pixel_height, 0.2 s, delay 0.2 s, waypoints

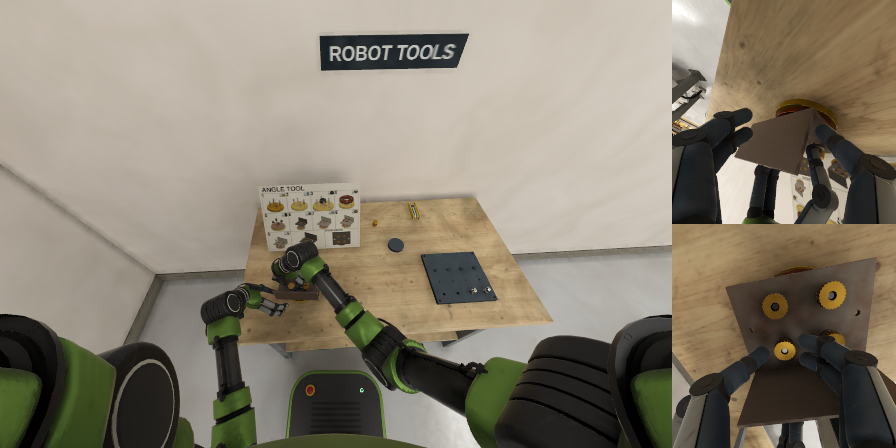R -170 803 348, 0 100 0, 99 0 -11, 31, tips 0 -25 145, 12 24 146, -12 24 146. L -208 800 285, 61 77 17, -58 29 76, 69, tips 0 44 145, 12 -42 146, -12 -42 146. Base. Head 0 52. Camera 887, 0 78 62, 100 0 0

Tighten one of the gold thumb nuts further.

R296277094500470500501t500500500i500500500m500500500 L277299087500501501501t500499500i500500500m500500500 B500500500 E496499
